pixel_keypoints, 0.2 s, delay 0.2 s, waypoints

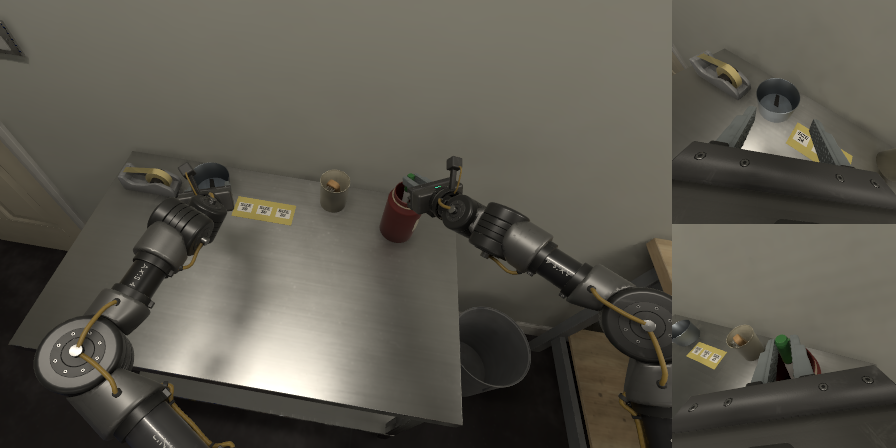R 183 -105 898, -34 -44 83, 93 -25 25, 19. L -307 -85 909, -24 -37 90, 97 -17 19, 75. Camera 876, 8 -56 -83

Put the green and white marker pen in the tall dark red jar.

R599473530569446530576444525 L371469499393442500353451499
